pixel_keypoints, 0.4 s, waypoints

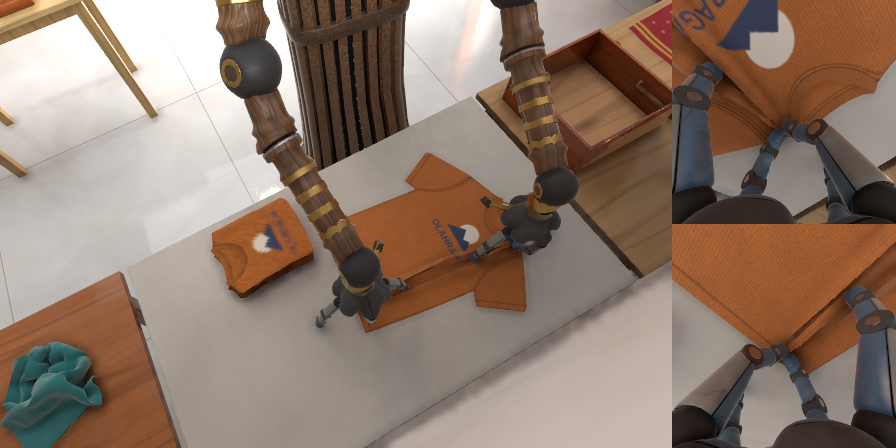R 67 204 1091, 8 43 90, 37 83 -42, 0, tips 0 -8 179, 115 0 177, 0 11 179, -116 0 177. L 467 43 1133, 8 42 90, -38 -83 42, 0, tips 0 9 179, 115 0 177, 0 -10 179, -115 0 177. Base. Camera 1855, -7 -42 -90

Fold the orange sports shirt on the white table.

R524598492524613493527623493t500524484i501500500m500466476r500500500 L692491493675515494679525494t500475483i500500500m500534474r500500500
